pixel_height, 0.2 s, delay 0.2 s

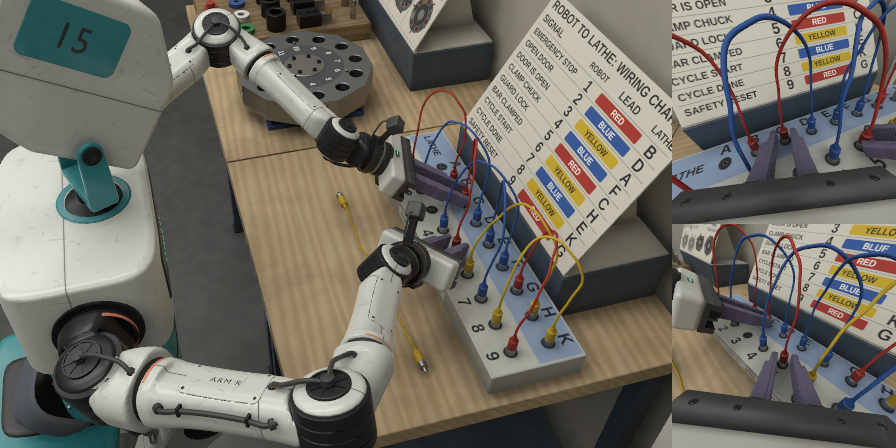R 202 905 886, 52 51 69, 80 0 -60, 24. L 229 905 1021, 87 49 0, 0 0 -100, 24. Base. Camera 973, 0 69 72, 100 0 0

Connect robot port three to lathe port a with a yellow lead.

R446245090 L440185089
